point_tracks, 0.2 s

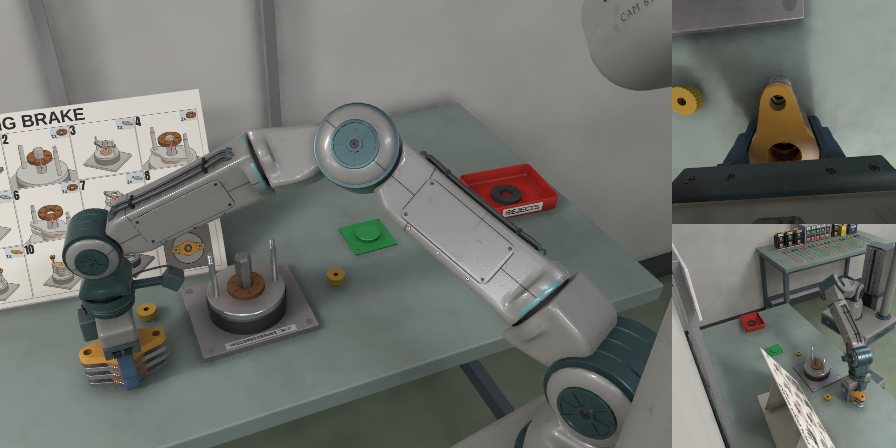R -299 201 1039, 1 79 61, 37 56 -74, 57. Camera 1657, -1 -79 -61
0: (110.3, 302.6, 0.966)
1: (122.9, 344.6, 1.068)
2: (131.1, 382.7, 1.011)

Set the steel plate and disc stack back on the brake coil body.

0: (110.1, 302.3, 0.967)
1: (123.2, 346.6, 1.065)
2: (130.3, 379.8, 1.015)
